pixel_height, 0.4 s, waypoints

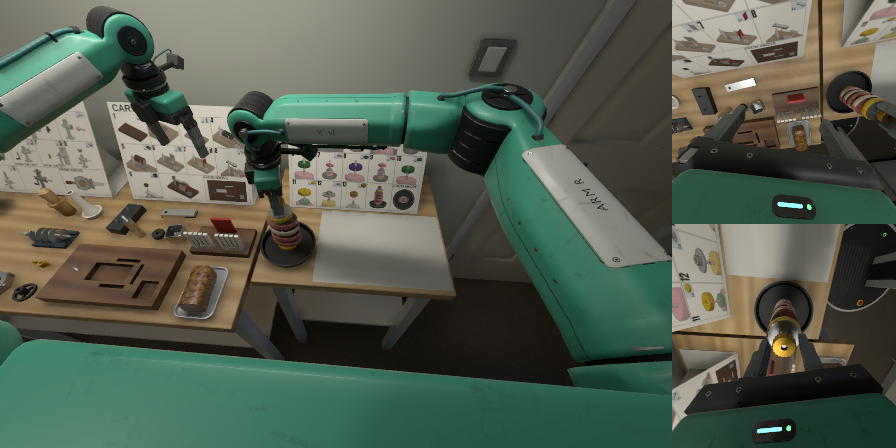R -140 433 404, 0 100 0, 18 0 -98, 42. L -356 340 498, 0 100 0, 91 0 -40, 110. Base. Head 5 52. Camera 622, 0 79 62, 100 0 0

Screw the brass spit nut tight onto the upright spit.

R276201190500448501500 L182144282 B500500500
